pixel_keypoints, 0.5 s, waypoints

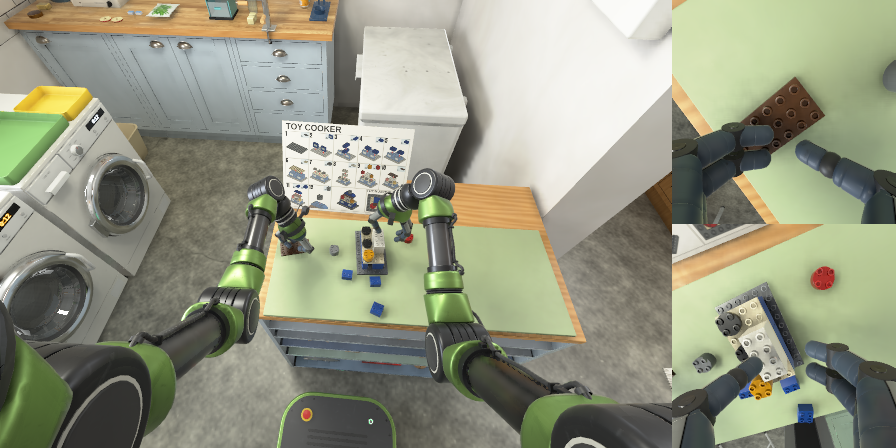R 153 24 888, 0 56 83, 95 27 -19, 40, tips 0 -29 145, 12 28 147, -12 28 147. L -127 75 974, 0 56 83, 82 47 -32, 19, tips 0 18 130, 12 -17 130, -12 -18 131. Base. Camera 884, 0 -56 -83

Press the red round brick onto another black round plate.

R575472556558508543575507557t500500500i500500500m500500500 L455502500465539498454528501t500500499i500500500m500500500 B500500500
